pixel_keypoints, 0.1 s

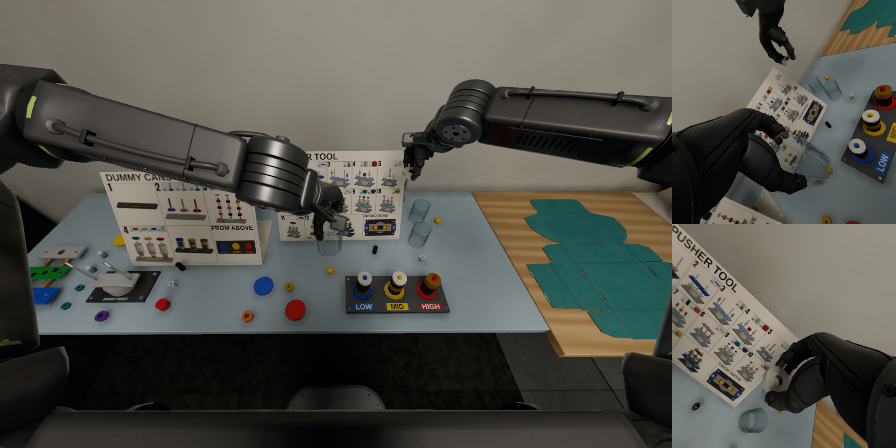R 183 -131 541, 0 64 77, -3 -77 64, 31, tips 13 15 104, 20 59 105, 5 59 105, -9 36 47, -18 35 43. L -16 -2 435, 0 64 77, -43 69 -58, 52, tips 13 -6 105, 20 -71 105, 6 -71 105, -9 -36 47, -19 -35 43. Base. Head 0 50. Camera 652, 0 -64 -77

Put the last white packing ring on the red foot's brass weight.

R589344500576425509572411492t501516497i499492499m500493497r500500500l500500500 L488422500483513511497483491t500484499i499507500m499508499r500500500l500500500 B496479500
